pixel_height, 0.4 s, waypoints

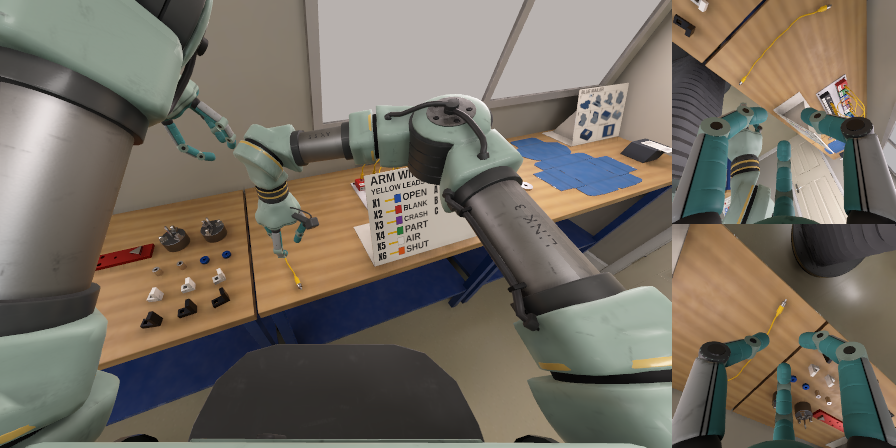R -123 429 349, 0 100 0, -87 0 -48, 40, tips 0 -28 147, 24 14 147, -24 14 147. L -254 233 464, 38 91 18, -24 -9 97, 45, tips 0 31 147, 27 -15 147, -26 -15 147. Base. Head 0 46. Camera 643, 0 72 69, 100 0 0

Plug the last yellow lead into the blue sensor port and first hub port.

R295278035500501500499t500500500i500500500m500500500 L221142411500501500499t500500500i500500500m500500500 B500500500
